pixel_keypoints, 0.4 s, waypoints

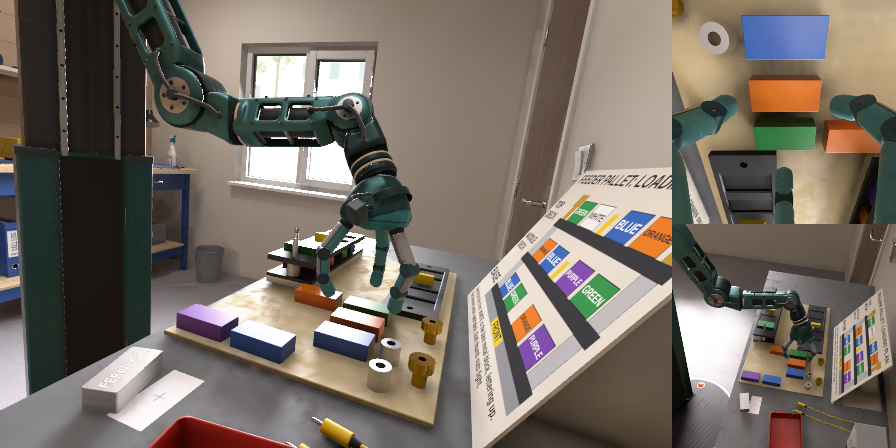R 44 92 495, -11 98 18, -62 -21 76, 89, tips 0 -53 152, 46 26 153, -46 26 152. Base. Camera 235, 10 -98 -17

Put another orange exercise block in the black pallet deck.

R536504515556650511502604516t500500500i500500500m500500500 B500500500
